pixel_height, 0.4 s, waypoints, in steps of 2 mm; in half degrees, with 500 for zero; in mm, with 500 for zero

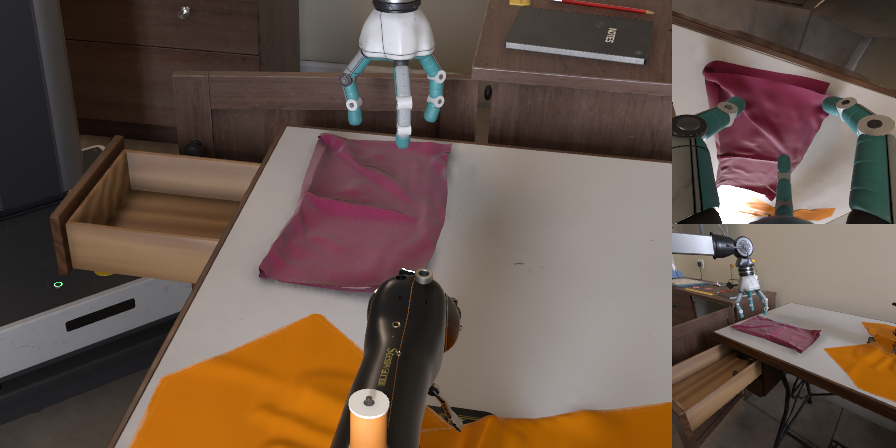R 76 642 1238, 2 99 -12, 91 -7 -41, 97, tips 0 -57 147, 49 28 147, -49 28 147. Camera 1458, 0 54 84, 100 0 0

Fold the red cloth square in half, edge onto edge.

R395123405500502500501t500500500i500500500m500500500
